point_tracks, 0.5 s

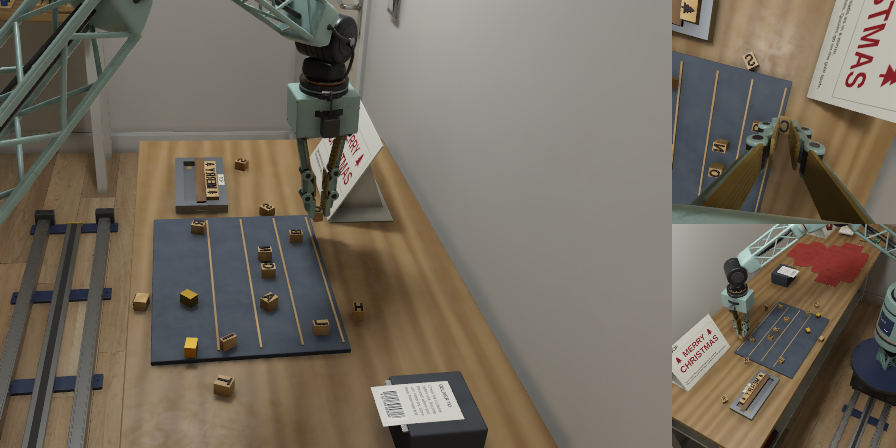R -35 -41 1523, -5 85 52, 96 -11 27, 17. Base. Camera 820, 7 -86 -51
0: (319.9, 147.6, 1.461)
1: (308.2, 203.4, 1.518)
2: (326.2, 201.6, 1.528)
base: (0.000, 0.000, 0.000)

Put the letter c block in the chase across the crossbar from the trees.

0: (262.8, 134.8, 1.495)
1: (254.5, 187.5, 1.560)
2: (267.9, 191.2, 1.551)
